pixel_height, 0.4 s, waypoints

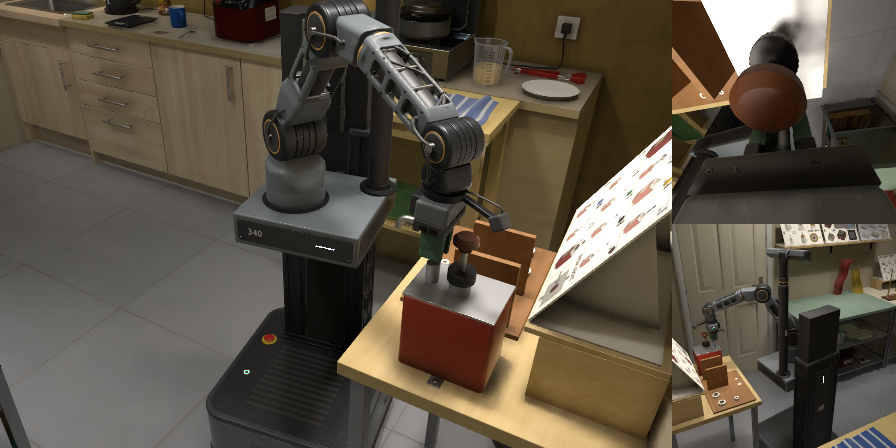R 170 530 818, -4 100 2, -51 0 -86, 20. Base. Camera 748, 1 51 86, 100 -1 0

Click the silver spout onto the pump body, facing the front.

R433252207500500500494
